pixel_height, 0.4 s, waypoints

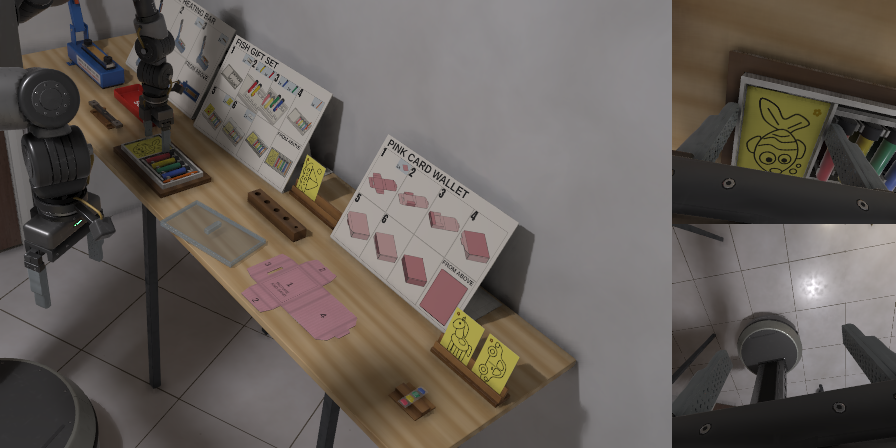R -304 795 877, 0 100 0, -39 0 -92, 110. L -371 1185 1900, 0 100 0, 63 0 -77, 87. Base. Camera 1226, 7 60 80, 99 -11 0

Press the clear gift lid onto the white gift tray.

R069274431 L157133066501500499460 B500500500
